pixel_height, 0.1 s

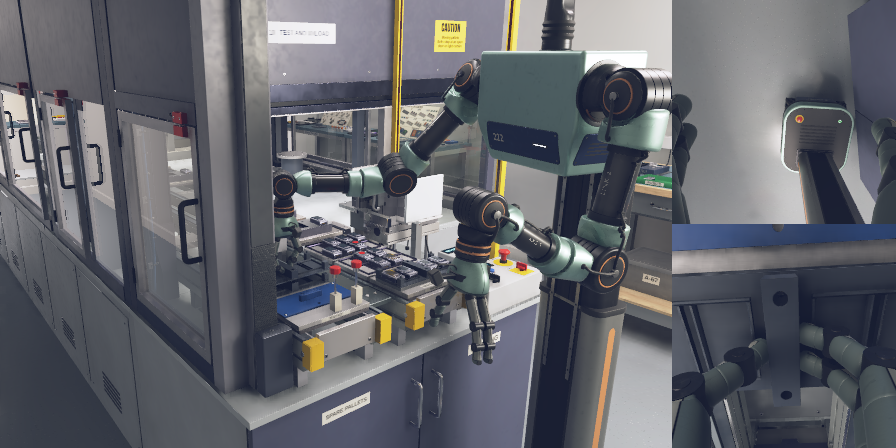R -143 575 1512, 0 100 0, -78 0 -62, 16, tips 0 -17 144, 12 16 146, -12 16 146. L 217 488 931, -12 99 -6, -40 0 91, 126, tips 0 75 145, 12 -74 147, -12 -74 147. Base. Camera 798, 0 29 96, 100 0 0

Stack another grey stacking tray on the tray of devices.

R283259240500500500485t500519491i500484494m500486495 L456335310 B500500500
